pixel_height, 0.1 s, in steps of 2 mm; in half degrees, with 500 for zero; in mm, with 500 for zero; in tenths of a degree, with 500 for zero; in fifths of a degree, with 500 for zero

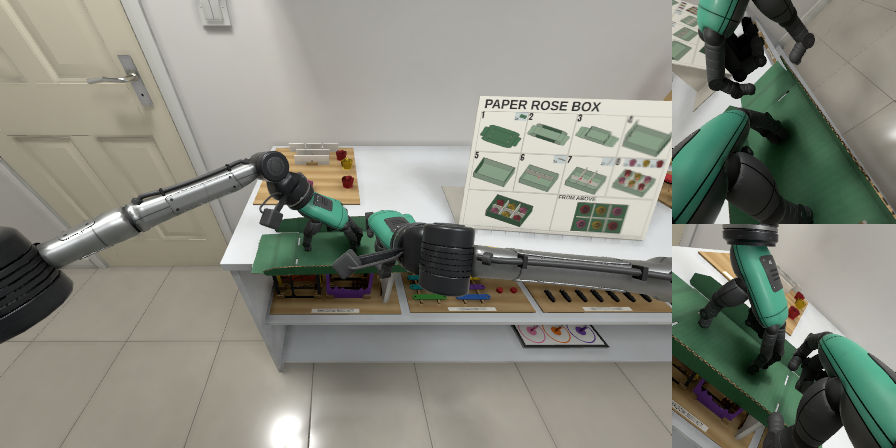R 74 355 315, -5 96 27, -17 -28 95, 34, tips 16 13 109, 15 80 110, 6 44 74, -10 40 66, -22 39 59. L -12 396 365, -1 100 6, -100 -1 0, 84, tips 15 3 124, 23 -95 125, 7 -96 125, -10 -40 66, -22 -39 59. Base. Head 0 27. Camera 1193, 0 67 74, 100 0 0

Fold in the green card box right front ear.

R373250419499500500501t499499501i500501502m500500500r500500500l500500500 L329249393499500503499t500500500i501501500m499502501r500500500l500500501 B500500500 E500499
